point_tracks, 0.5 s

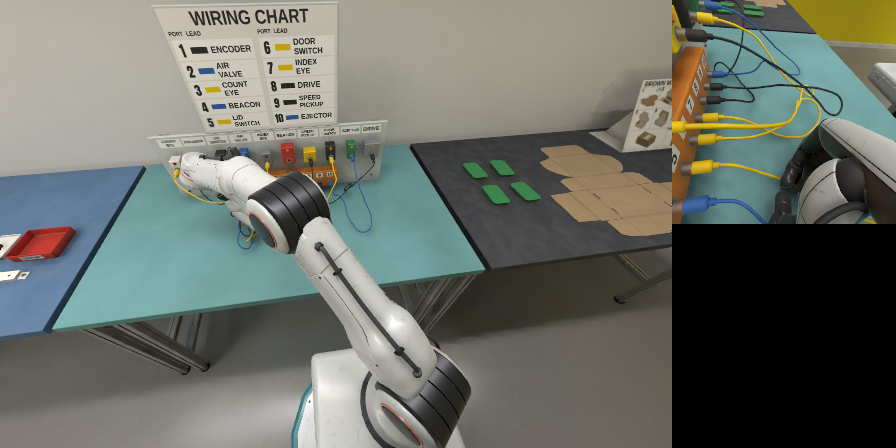R -241 -27 887, -6 28 96, 90 43 -7, 0, tips 24 52 155, 26 81 156, 9 61 106, -14 57 93, -30 56 85. Base. Head -8 49. Camera 1503, 0 -66 -75
0: (260.2, 203.5, 0.772)
1: (265.5, 214.2, 0.887)
2: (270.4, 216.6, 0.886)
3: (0.024, 0.052, 0.155)
4: (0.026, 0.081, 0.156)
5: (0.009, 0.061, 0.106)
6: (-0.014, 0.057, 0.093)
7: (-0.030, 0.056, 0.085)
base: (0.000, 0.000, 0.000)
head: (-0.135, 0.849)

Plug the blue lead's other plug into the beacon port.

0: (259.1, 202.6, 0.769)
1: (264.7, 213.5, 0.885)
2: (269.5, 215.8, 0.884)
3: (0.024, 0.061, 0.155)
4: (0.027, 0.071, 0.156)
6: (-0.014, 0.057, 0.094)
7: (-0.030, 0.055, 0.085)
head: (-0.133, 0.849)
